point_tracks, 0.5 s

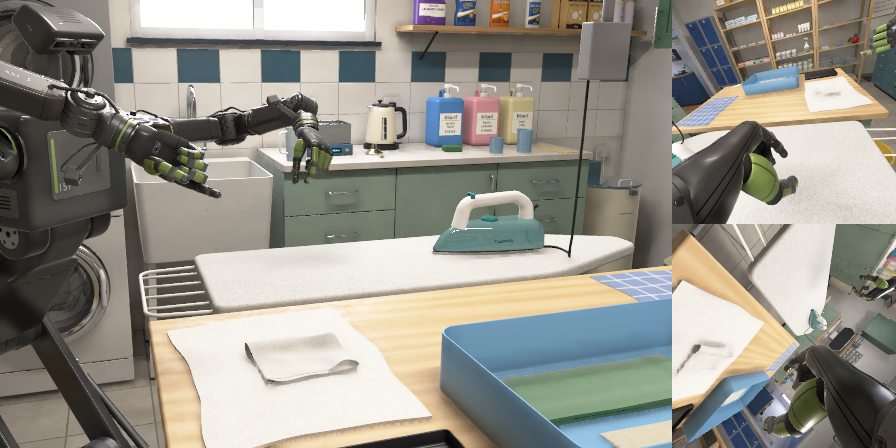R -224 -63 1098, 78 42 -47, 41 23 88, 49, tips 15 3 124, 15 90 126, 6 43 74, -10 40 66, -21 39 59. L -81 -108 1593, -26 95 -16, -65 -5 76, 17, tips 15 -24 124, 15 -69 125, 6 -43 74, -10 -40 66, -21 -39 60. Camera 462, 1 -97 -24
0: (150.2, 157.3, 1.155)
1: (185.0, 178.4, 1.068)
2: (209.9, 190.4, 1.128)
3: (0.015, 0.003, 0.124)
4: (0.015, 0.090, 0.126)
5: (0.006, 0.043, 0.074)
6: (-0.010, 0.040, 0.066)
7: (-0.021, 0.039, 0.059)
10: (314.4, 130.2, 1.613)
11: (296.3, 177.4, 1.608)
12: (305.8, 177.4, 1.579)
13: (0.015, -0.024, 0.124)
14: (0.015, -0.069, 0.125)
15: (0.006, -0.043, 0.074)
16: (-0.010, -0.040, 0.066)
17: (-0.021, -0.039, 0.060)

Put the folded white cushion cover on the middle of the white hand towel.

done
